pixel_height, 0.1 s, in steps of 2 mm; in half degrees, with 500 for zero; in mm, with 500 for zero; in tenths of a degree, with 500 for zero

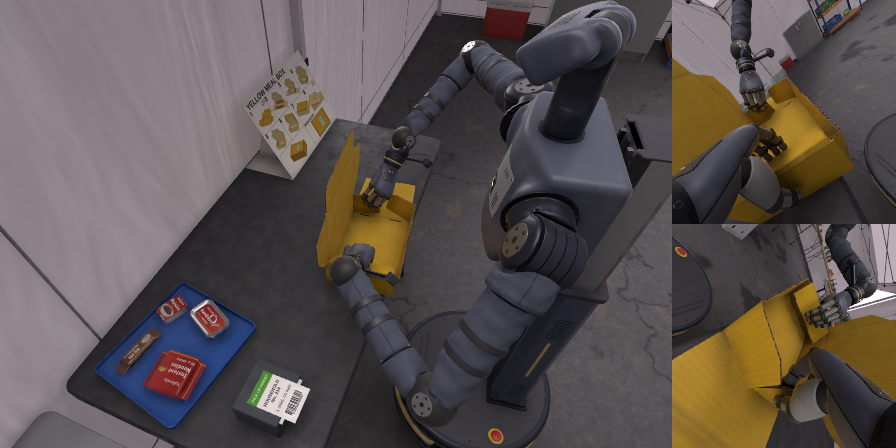R 91 952 960, -44 89 7, -16 0 -99, 0, tips 14 37 124, 18 49 123, 7 50 125, -12 52 121, -26 53 109. L 53 943 692, 5 98 17, -27 17 -95, 58, tips 15 -13 125, 21 -86 125, 4 -86 126, -12 -81 121, -28 -82 110. Base. Camera 1759, -2 73 68, 100 3 0

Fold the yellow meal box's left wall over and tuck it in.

R372203402500501499500t508531485i501488495m498487492r500497499l498499500 L364273405496500501483t501496500i500504500m500503500r500501500l500500500 B500500500
